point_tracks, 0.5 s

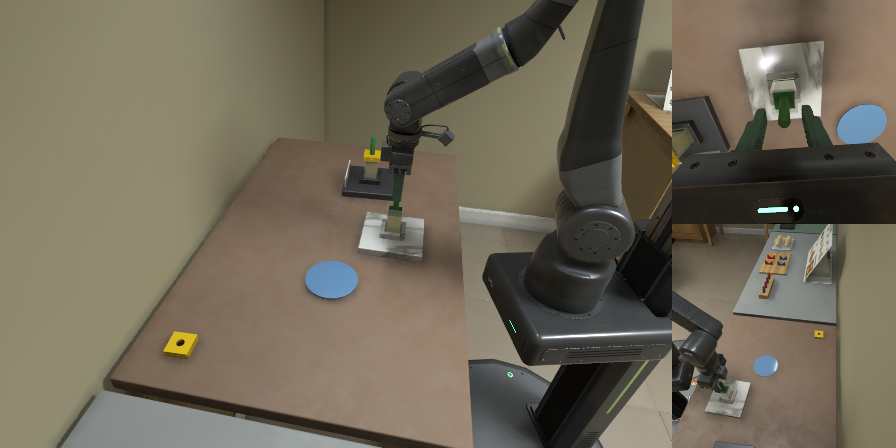R 142 -78 965, -1 80 60, -20 59 -78, 42. Camera 663, 1 -80 -60
0: (402.7, 141.1, 0.893)
1: (398.0, 182.0, 0.990)
2: (395.8, 196.3, 0.941)

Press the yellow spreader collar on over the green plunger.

0: (402.6, 117.2, 0.855)
1: (398.1, 160.8, 0.957)
2: (395.3, 177.6, 0.898)
